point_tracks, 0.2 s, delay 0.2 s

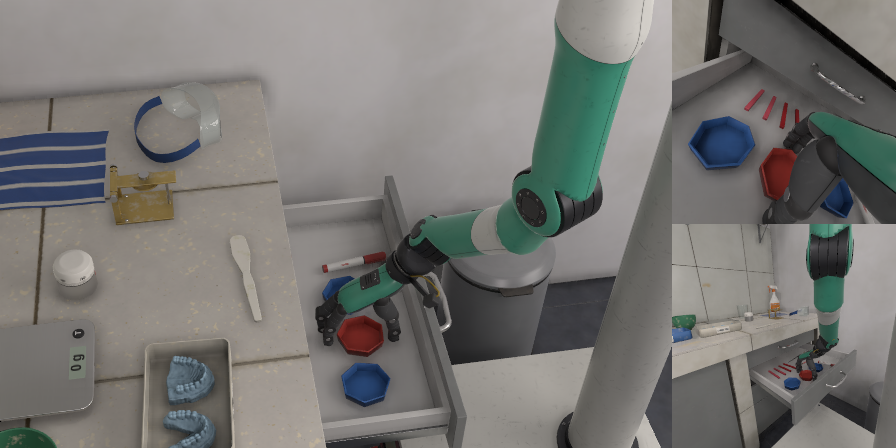R 47 212 1856, -1 72 70, -100 1 -2, 104, tips 21 -5 153, 30 120 154, 6 119 155. Camera 1927, 1 -71 -70
0: (361.4, 291.8, 1.772)
1: (391.8, 333.3, 1.857)
2: (327.3, 333.9, 1.855)
3: (0.021, -0.005, 0.153)
4: (0.030, 0.120, 0.154)
5: (0.006, 0.119, 0.155)

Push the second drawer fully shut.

0: (362.3, 287.2, 1.763)
1: (393.4, 329.1, 1.848)
2: (327.4, 329.8, 1.845)
3: (0.021, -0.006, 0.153)
4: (0.030, 0.121, 0.154)
5: (0.006, 0.121, 0.155)
